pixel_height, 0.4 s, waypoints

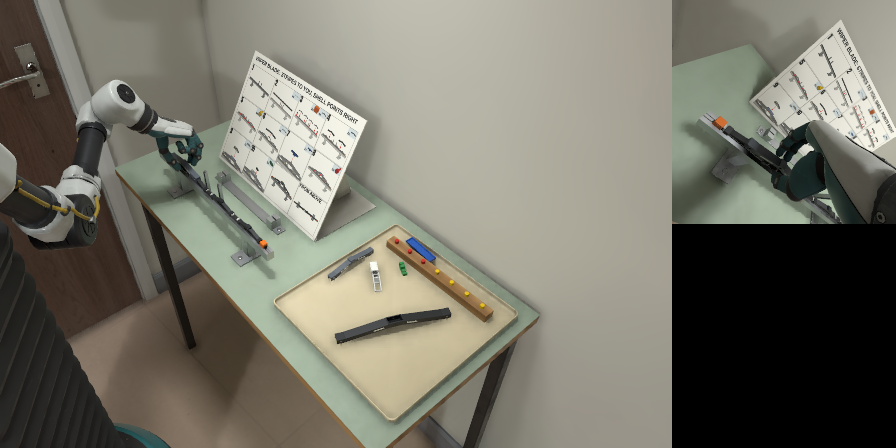R -363 809 1083, 14 98 -16, 76 0 64, 22, tips 15 28 124, 23 66 125, 6 66 126, -10 41 59, -21 39 55. Base. Camera 916, 0 68 73, 100 0 0

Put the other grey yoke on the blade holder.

R183160113499500501501t500499500i500500500m500500500r500499505l500500503 B500500500
